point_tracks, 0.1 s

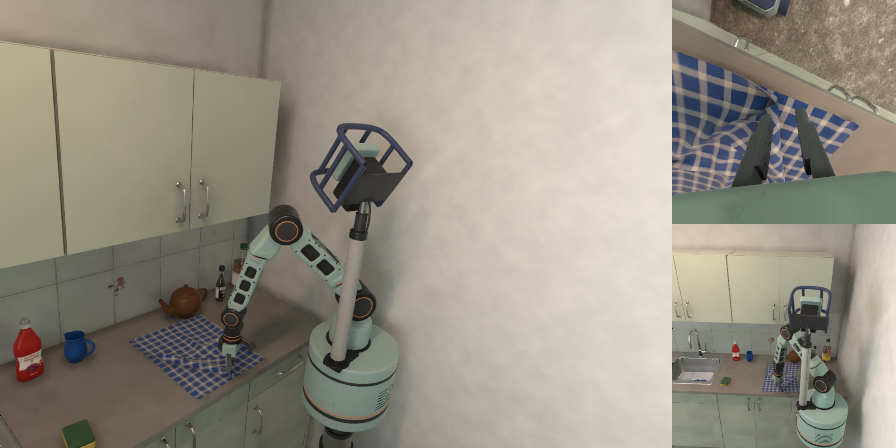R -385 528 1508, -14 94 31, -3 31 -95, 24. Camera 1982, 14 -94 -31
0: (231.2, 339.9, 1.470)
1: (230.8, 364.0, 1.529)
2: (227.5, 371.9, 1.487)

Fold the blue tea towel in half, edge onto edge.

0: (227.6, 333.4, 1.484)
1: (228.3, 357.2, 1.545)
2: (223.2, 365.5, 1.499)
